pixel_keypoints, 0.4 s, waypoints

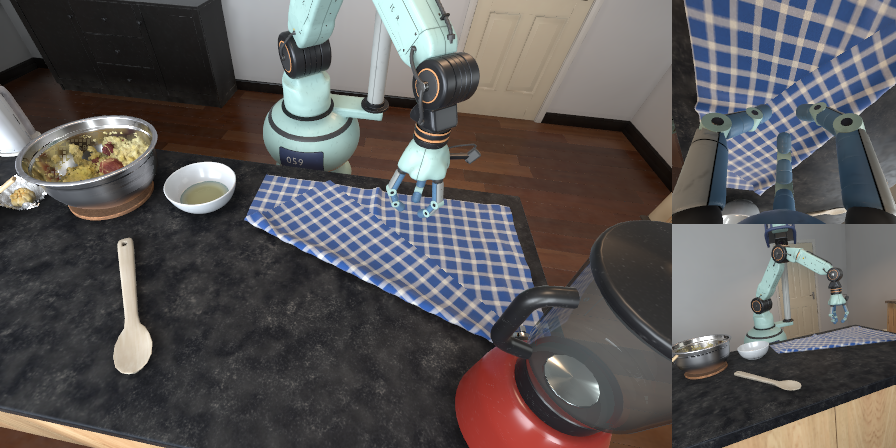R 159 -41 687, -3 70 71, -41 64 -65, 33, tips 0 -24 147, 21 12 147, -21 12 147. Camera 570, 3 -69 -72

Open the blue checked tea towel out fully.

R530356616528415605522438602t500500500i500500500m500500500
